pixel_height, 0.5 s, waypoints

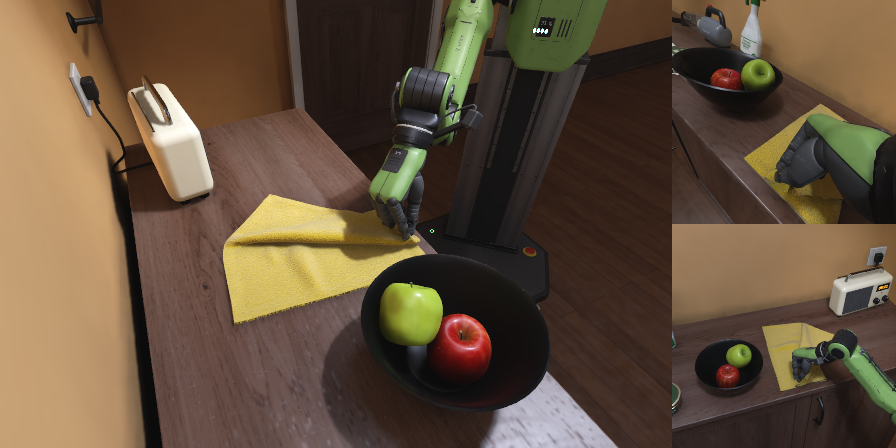R 106 449 485, 20 97 -17, -73 3 -68, 0, tips 13 37 125, 17 50 125, 6 45 63, -10 43 55. Camera 484, -1 66 75, 100 2 0

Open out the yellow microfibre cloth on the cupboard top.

R407235029500499499501t504523492i504480491m500500500r500500500
